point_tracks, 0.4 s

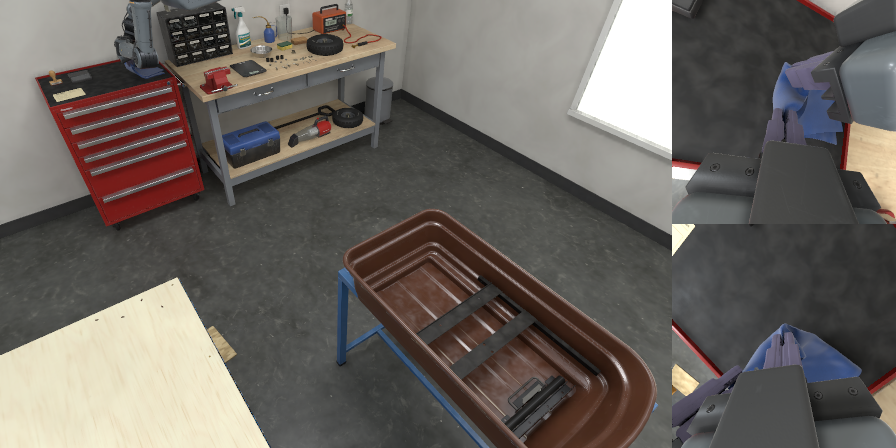R -1209 -955 2494, -41 69 60, -6 -67 74, 4. L -1172 -915 2441, -32 13 94, 75 -58 33, 7. Base. Camera 2049, 0 -74 -68
0: (129.1, 38.9, 2.422)
1: (125.9, 59.2, 2.485)
2: (127.1, 57.6, 2.503)
10: (125.7, 51.2, 2.329)
11: (130.8, 60.8, 2.446)
12: (126.5, 63.0, 2.437)
base: (0.000, 0.000, 0.000)

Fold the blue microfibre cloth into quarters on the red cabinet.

0: (123.7, 41.5, 2.410)
1: (120.0, 61.7, 2.472)
2: (121.1, 60.2, 2.488)
10: (120.4, 53.8, 2.317)
11: (124.5, 63.5, 2.432)
12: (120.4, 65.7, 2.423)
